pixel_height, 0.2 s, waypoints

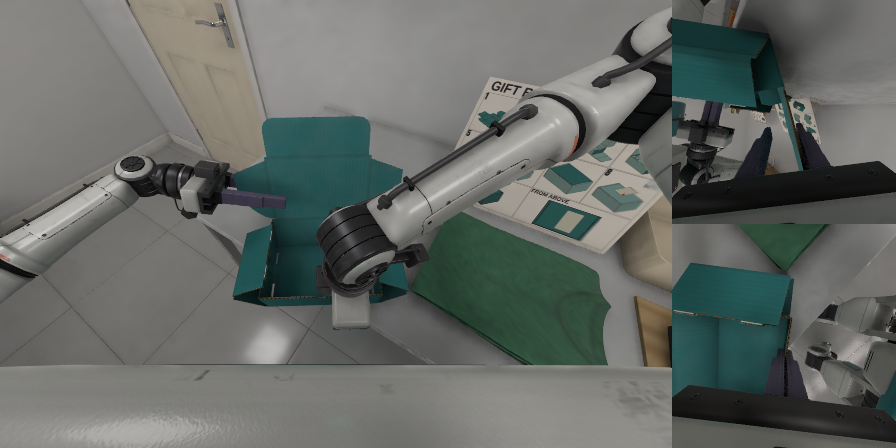R 17 446 138, -1 99 10, 3 10 -99, 2. L -115 350 327, 97 23 3, -9 26 96, 45. Base. Head 0 54. Camera 496, 0 81 58, 100 0 0

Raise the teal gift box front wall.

R343298050500500500498 L278203152522505499495 B500500500 E499500
